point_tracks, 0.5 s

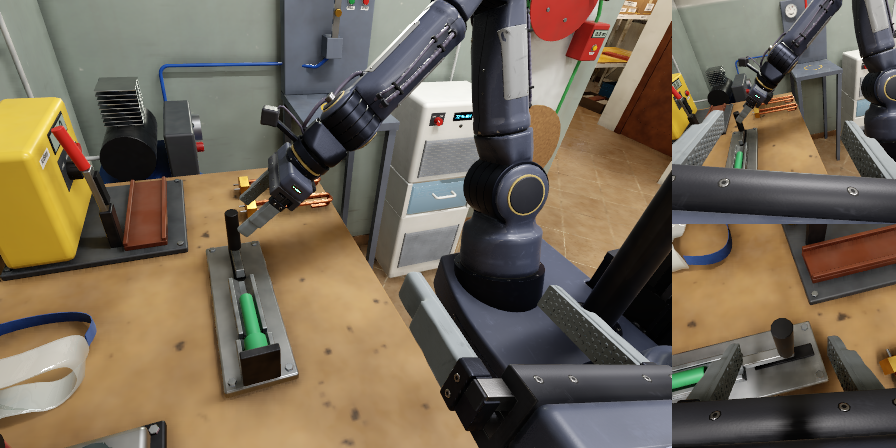R -146 -20 639, -75 59 30, -16 -59 79, 80. L 107 53 265, -23 -50 83, 94 12 33, 110. Camera 492, 7 -80 -59
0: (299.1, 164.4, 0.604)
1: (246.2, 229.2, 0.600)
2: (247.3, 194.7, 0.679)
10: (651.1, 488.5, 0.165)
11: (562.4, 305.2, 0.286)
12: (408.9, 293.9, 0.243)

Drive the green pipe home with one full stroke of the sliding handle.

0: (326.4, 119.9, 0.568)
1: (270.5, 188.7, 0.564)
2: (268.7, 157.3, 0.642)
10: (651.3, 488.4, 0.165)
11: (562.2, 305.2, 0.286)
12: (409.0, 293.9, 0.243)
